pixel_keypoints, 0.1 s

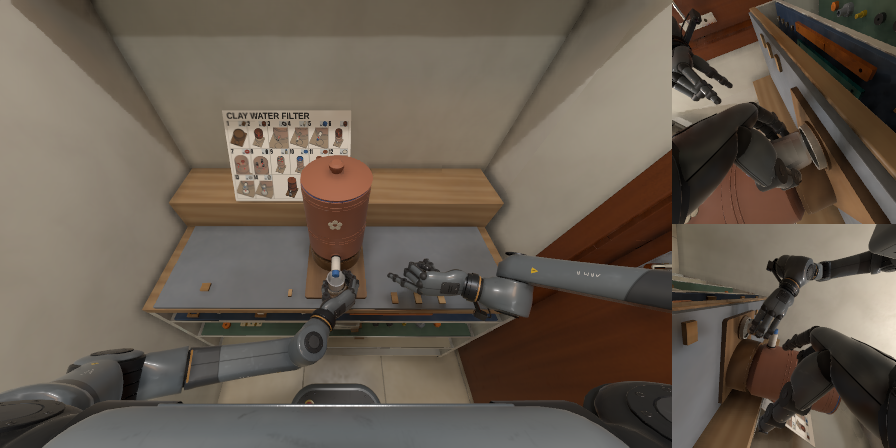R 205 121 619, -38 -38 84, -92 18 -34, 71, tips 16 -13 122, 29 106 123, 6 44 75, -13 40 67. L 3 181 695, -19 -49 85, -98 16 -13, 50, tips 17 -12 124, 26 -79 125, 6 -80 125, -15 -73 121. Base. Head 0 50. Camera 725, 0 -64 -77

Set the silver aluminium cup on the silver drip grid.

R607605500585559498560569502t500500500i500500500m500500501r500500500 L509629510490585510509580508t500498500i500501500m500502500r500499500 B500500500 E501500
